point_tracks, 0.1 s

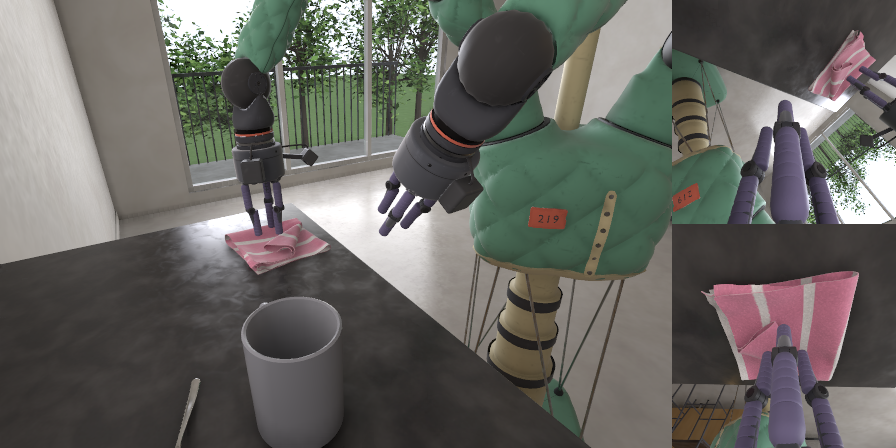R -122 3 703, 8 92 39, -86 -13 49, 30. L 78 -8 529, -28 56 78, -96 -18 -22, 30. Camera 333, -3 -91 -41
0: (257.8, 159.9, 0.656)
1: (279.0, 226.4, 0.691)
2: (257.8, 222.8, 0.715)
10: (434.6, 156.3, 0.435)
11: (375.2, 213.5, 0.523)
12: (408.9, 220.1, 0.534)

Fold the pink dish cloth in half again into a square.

0: (264.7, 168.4, 0.656)
1: (281.0, 234.6, 0.696)
2: (259.5, 228.6, 0.719)
10: (434.6, 156.3, 0.435)
11: (375.2, 213.5, 0.523)
12: (408.8, 220.1, 0.534)
